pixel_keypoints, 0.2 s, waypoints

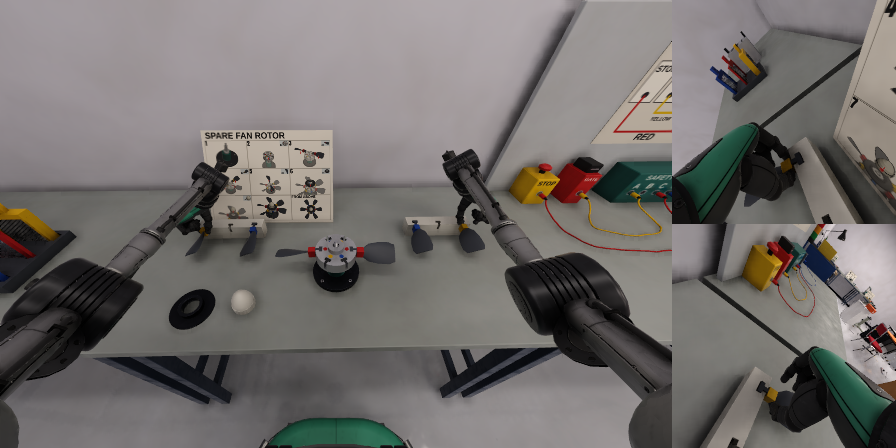R 403 -10 681, 0 73 68, 100 -1 1, 19, tips 15 23 124, 15 71 126, 6 43 74, -10 41 65, -21 39 59. L -408 21 688, 0 72 69, 100 -1 2, 1, tips 16 -35 124, 21 -59 126, 7 -43 72, -10 -40 63, -21 -40 57. Base. Head 0 39. Camera 536, 0 -73 -68

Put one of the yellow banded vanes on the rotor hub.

R648444502625494501635494501t501500500i499500499m500500501r500500500l500500500 L350462502370509501366509502t503469486i502534482m500500497r500500498l501500498 B500500500
